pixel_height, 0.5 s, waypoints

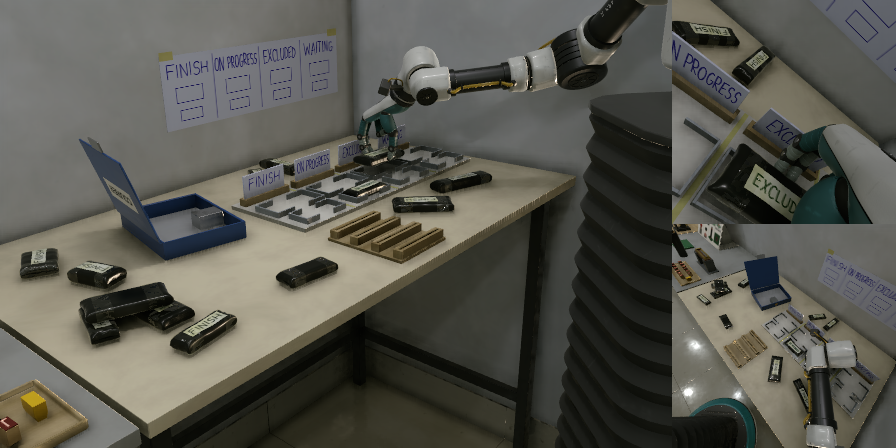R 85 419 1512, 0 100 0, -75 0 66, 48, tips 15 13 124, 24 76 125, 6 75 125, -10 43 56, -22 42 51. Base. Camera 476, -1 37 93, 100 3 0

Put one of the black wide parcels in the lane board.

R378155046500500500485t501523496i499488498m500488496r500500500l501499501 B500500500
